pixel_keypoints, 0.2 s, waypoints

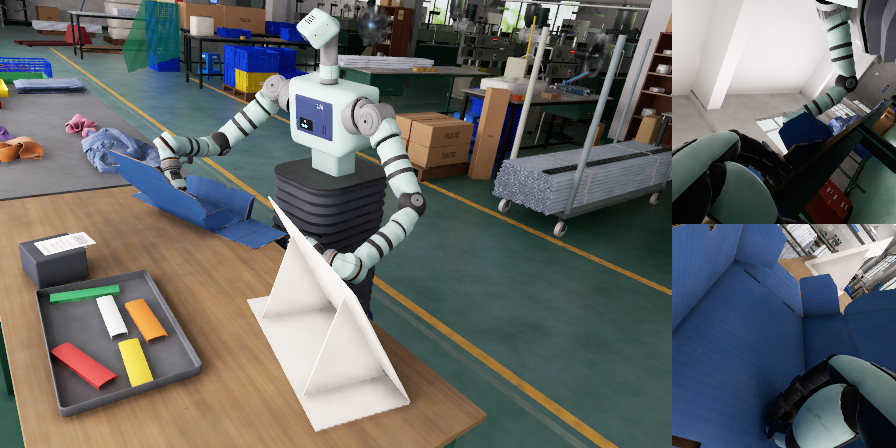R -517 -64 1623, -12 92 38, 53 39 -76, 0, tips 13 35 102, 17 44 103, 4 46 104. L -124 88 1502, -77 30 57, 42 90 10, 46, tips 12 -10 105, 18 -70 106, 4 -69 105. Base. Camera 1462, 10 -91 -40

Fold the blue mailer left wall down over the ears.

R344420502343469504345474500t501499501i500501501m500502501 L485537511463573512449531509t500519499i500483499m500481500 B500500500
